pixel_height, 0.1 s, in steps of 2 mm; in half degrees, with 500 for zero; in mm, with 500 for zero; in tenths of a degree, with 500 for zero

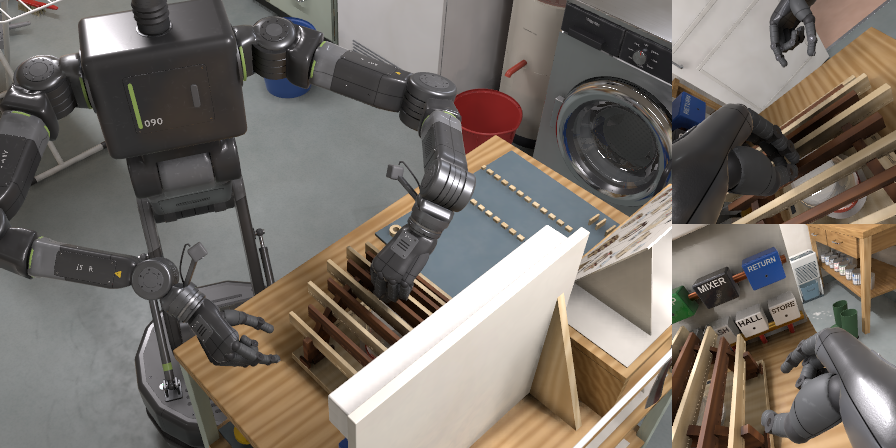R -140 1098 766, 80 57 18, 22 0 -98, 30, tips 15 16 124, 15 78 126, 7 44 74, -10 40 66, -21 39 60. L 71 1058 845, 0 100 0, 75 0 66, 0, tips 16 -41 125, 24 -53 125, 7 -51 124, -10 -40 66, -21 -39 60. Base. Camera 2107, -2 72 69, 100 2 0

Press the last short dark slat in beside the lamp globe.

R268342504500500500501t500500500i500501500m500500499r500500500l500500500 L390292521500500500500t500495498i499501500m499501500r500500499l500500499 B500500500
